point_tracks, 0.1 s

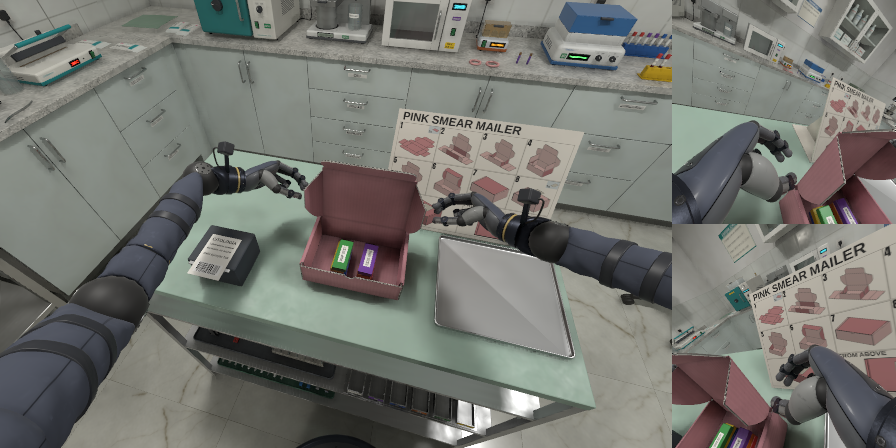R 235 -23 687, -86 15 49, 25 -72 65, 22, tips 15 28 125, 23 65 125, 6 65 125, -10 40 66, -22 39 60. L -90 -85 744, 85 48 20, -25 72 -65, 22, tips 15 -28 124, 23 -65 125, 6 -65 125, -10 -40 66, -21 -39 59. Base. Head 0 49. Camera 1516, 0 -66 -75
0: (497.2, 203.0, 0.628)
1: (437.9, 219.3, 0.673)
2: (438.3, 206.5, 0.701)
3: (0.015, 0.028, 0.125)
4: (0.023, 0.065, 0.125)
5: (0.006, 0.065, 0.125)
6: (-0.010, 0.040, 0.066)
7: (-0.022, 0.039, 0.060)
10: (254.4, 163.1, 0.720)
11: (295.7, 194.0, 0.730)
12: (301.3, 183.1, 0.757)
13: (0.015, -0.028, 0.124)
14: (0.023, -0.065, 0.125)
15: (0.006, -0.065, 0.125)
16: (-0.010, -0.040, 0.066)
17: (-0.021, -0.039, 0.059)
base: (0.000, 0.000, 0.000)
head: (0.002, 0.854)

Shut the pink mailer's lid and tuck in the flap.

0: (497.5, 203.5, 0.626)
1: (438.0, 219.8, 0.672)
2: (438.4, 206.9, 0.699)
3: (0.015, 0.028, 0.124)
5: (0.006, 0.066, 0.125)
6: (-0.010, 0.040, 0.065)
7: (-0.021, 0.039, 0.059)
15: (0.006, -0.066, 0.126)
head: (0.003, 0.852)
